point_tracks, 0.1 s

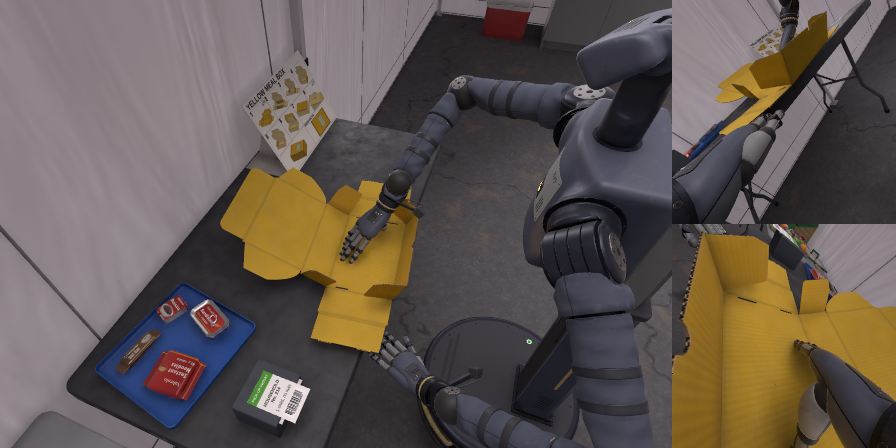R 112 70 1300, 4 66 75, -80 48 -38, 96, tips -20 -27 105, 26 141 101, 3 154 102, -12 144 99, -33 115 94. L 166 372 1085, -15 46 88, 54 78 -32, 30, tips 55 -104 74, 27 -144 96, 4 -154 102, -17 -145 97, -40 -122 86. Base. Camera 1759, -3 -68 -73
0: (373.1, 219.9, 1.210)
1: (386.3, 236.9, 1.322)
2: (357.2, 255.8, 1.278)
3: (-0.020, -0.027, 0.105)
4: (0.026, 0.141, 0.101)
5: (0.003, 0.154, 0.102)
6: (-0.012, 0.144, 0.099)
7: (-0.033, 0.115, 0.094)
10: (415.1, 361.9, 0.980)
11: (406.2, 378.8, 1.077)
12: (394.7, 361.4, 1.093)
13: (0.055, -0.104, 0.074)
14: (0.027, -0.144, 0.096)
15: (0.004, -0.154, 0.102)
16: (-0.017, -0.145, 0.097)
17: (-0.040, -0.122, 0.086)
base: (0.000, 0.000, 0.000)

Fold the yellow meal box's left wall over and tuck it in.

0: (373.3, 223.1, 1.220)
1: (387.9, 239.2, 1.330)
2: (358.9, 258.8, 1.290)
3: (-0.013, -0.025, 0.110)
4: (0.027, 0.140, 0.101)
5: (0.004, 0.144, 0.112)
10: (412.8, 359.2, 0.971)
11: (404.6, 376.7, 1.069)
12: (393.4, 359.0, 1.085)
13: (0.056, -0.105, 0.074)
15: (0.004, -0.153, 0.102)
17: (-0.040, -0.122, 0.085)
